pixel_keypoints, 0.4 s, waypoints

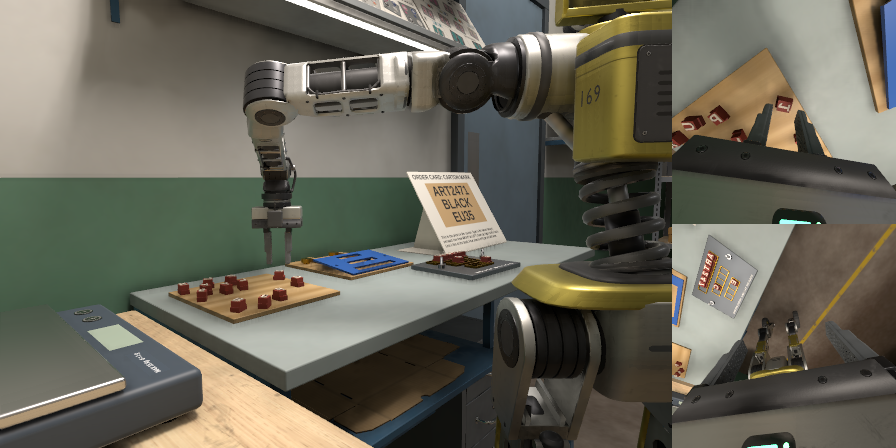R 554 -247 967, 2 100 9, 100 -1 -4, 110. L -133 80 976, 2 100 9, 100 -2 -1, 32. Base. Camera 227, -2 -100 -9

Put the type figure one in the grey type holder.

L442491504454567503432567503 B500500500
